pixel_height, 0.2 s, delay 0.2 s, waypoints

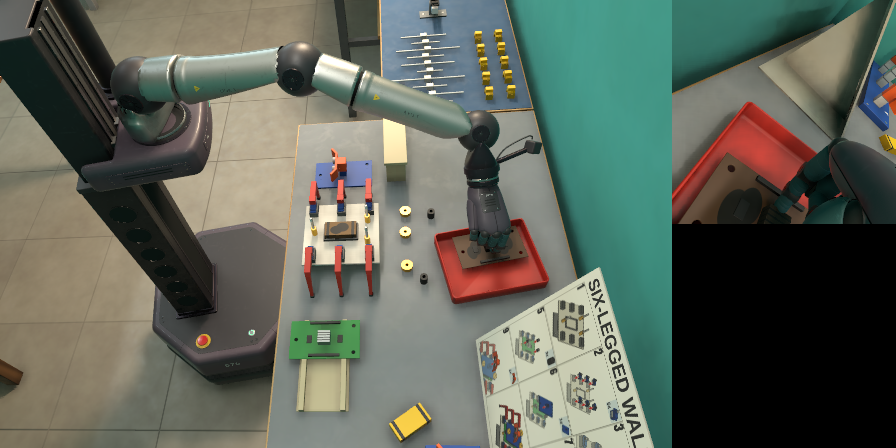R 209 935 592, -1 100 -2, 14 -2 -99, 10, tips 15 28 124, 16 62 125, 7 45 62, -10 43 56, -22 42 51. Base. Camera 972, -9 81 58, 99 12 0

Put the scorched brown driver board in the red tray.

R490245024499501500499t500499500i500501500m500500500r500500500l501500501 B500501500
